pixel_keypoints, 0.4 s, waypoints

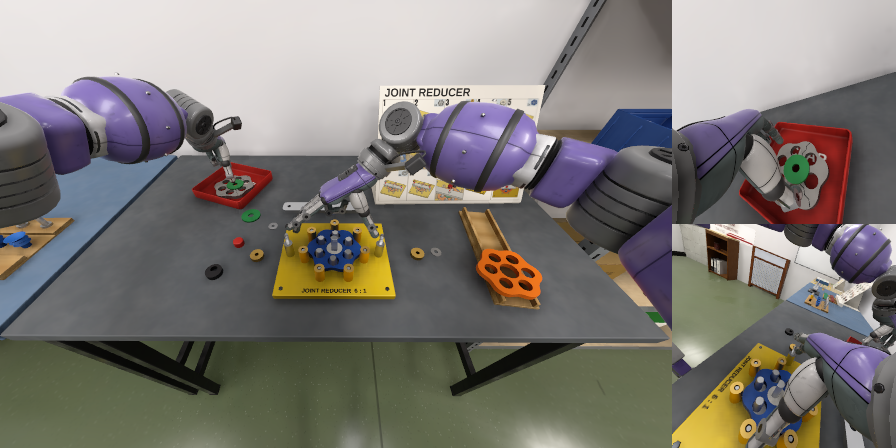R 5 18 456, -3 86 50, -100 1 -7, 96, tips 25 -25 118, 27 143 98, 4 133 118, -10 35 63. L -307 -152 649, 7 68 73, 43 64 -64, 47, tips 15 -6 122, 16 -92 125, 6 -44 74, -10 -40 66. Base. Head 0 45. Camera 418, 0 -71 -71

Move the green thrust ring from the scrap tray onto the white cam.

R536414418559505439499504450t500500500i500501499m500500500r500500501 L379367536396433533393419521t500494492i500509493m500500500r500500500 E501500
